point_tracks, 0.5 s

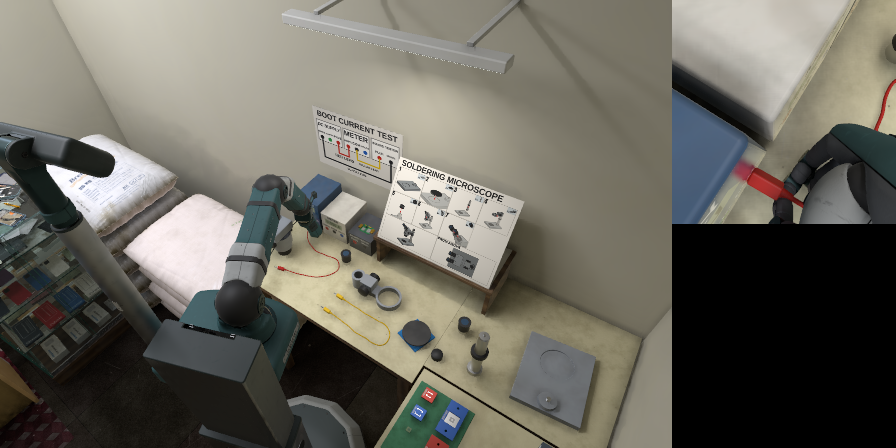R -112 20 1809, -32 5 95, 63 76 17, 0, tips 17 41 106, 20 49 108, 6 45 63. Base. Camera 2156, -9 -69 -72
0: (316.0, 226.5, 1.696)
1: (306.5, 225.9, 1.808)
2: (309.6, 229.5, 1.811)
3: (0.017, 0.041, 0.106)
4: (0.020, 0.049, 0.108)
5: (0.006, 0.045, 0.063)
base: (0.000, 0.000, 0.000)

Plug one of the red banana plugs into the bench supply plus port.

0: (316.0, 226.7, 1.696)
1: (306.4, 226.0, 1.808)
2: (309.5, 229.7, 1.812)
3: (0.018, 0.043, 0.103)
4: (0.020, 0.048, 0.103)
5: (0.006, 0.044, 0.067)
